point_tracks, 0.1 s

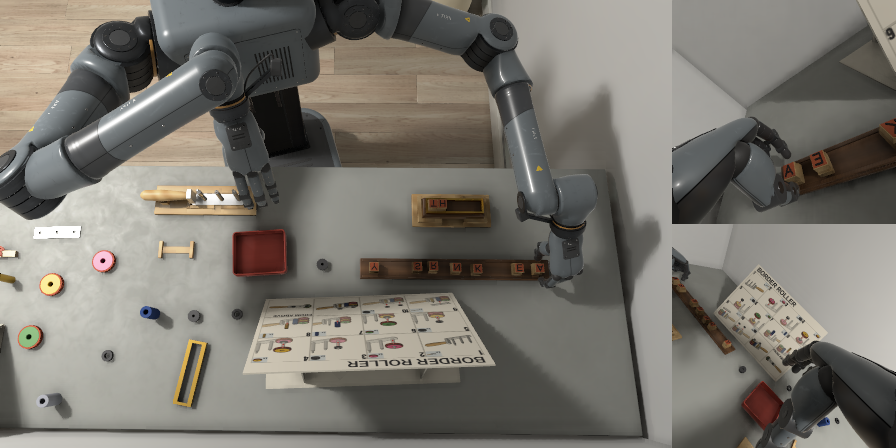R -137 -99 890, 1 26 97, 25 93 -25, 96, tips 17 -13 122, 29 106 123, 6 107 125, -18 107 121. L 458 98 1076, 1 27 96, -24 -94 26, 19, tips 17 -22 123, 26 -71 125, 6 -44 75, -13 -40 67. Base. Camera 1107, -1 -26 -97
0: (248.5, 141.2, 0.774)
1: (253.6, 140.5, 0.904)
2: (267.3, 198.0, 0.875)
3: (0.017, -0.013, 0.122)
4: (0.029, 0.106, 0.123)
5: (0.006, 0.107, 0.125)
6: (-0.018, 0.107, 0.121)
10: (566.2, 256.4, 0.961)
11: (538.8, 258.7, 1.082)
12: (545.0, 275.8, 1.071)
13: (0.017, -0.022, 0.123)
14: (0.026, -0.071, 0.125)
15: (0.006, -0.044, 0.075)
16: (-0.013, -0.040, 0.067)
base: (0.000, 0.000, 0.000)

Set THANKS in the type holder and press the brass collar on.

0: (248.5, 141.1, 0.774)
1: (253.6, 140.4, 0.904)
2: (267.3, 197.9, 0.875)
10: (565.0, 257.1, 0.963)
11: (537.8, 258.8, 1.084)
12: (544.0, 276.0, 1.074)
15: (0.006, -0.044, 0.074)
